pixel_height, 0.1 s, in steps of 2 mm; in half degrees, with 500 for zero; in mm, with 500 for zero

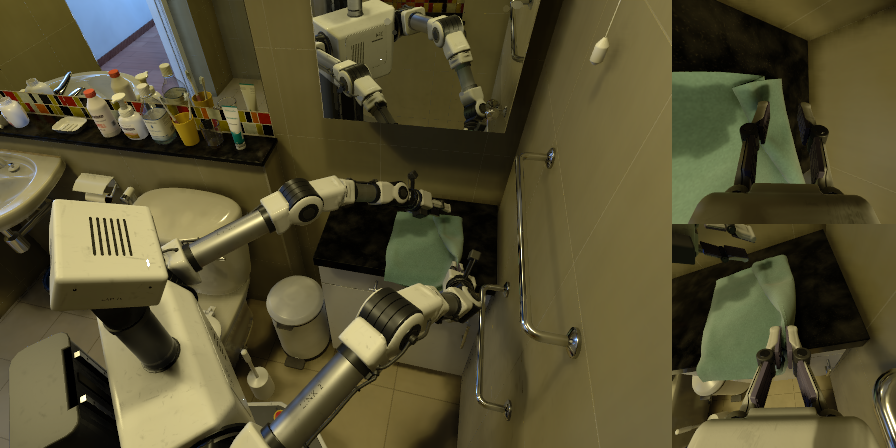R 270 971 699, 17 50 85, 93 21 -31, 5. L 265 969 928, 73 63 25, 68 -68 -27, 33. Camera 1866, -6 73 68, 100 8 0

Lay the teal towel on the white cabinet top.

R456267447500500500499 L440209449500500500500
